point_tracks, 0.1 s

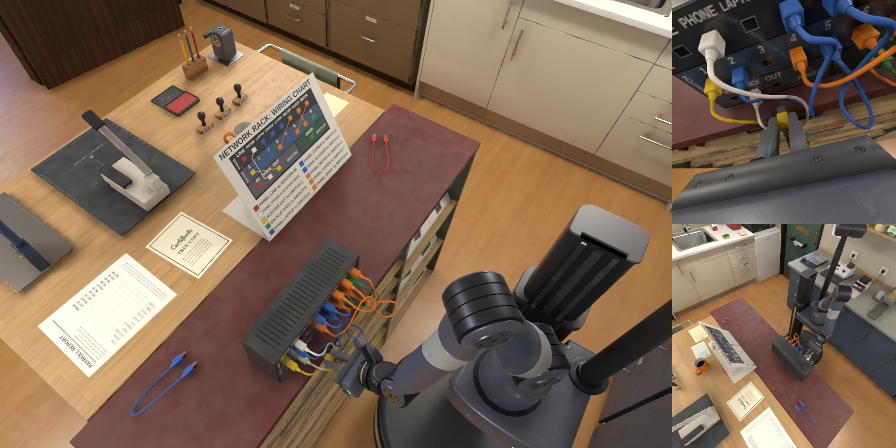R -9 328 1113, -65 0 76, 57 -67 48, 15. Base. Camera 2005, 0 -58 -82
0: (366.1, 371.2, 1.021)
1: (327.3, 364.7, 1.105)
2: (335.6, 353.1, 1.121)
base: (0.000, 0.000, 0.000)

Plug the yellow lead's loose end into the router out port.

0: (363.9, 371.5, 1.023)
1: (327.2, 363.0, 1.110)
2: (331.9, 356.2, 1.119)
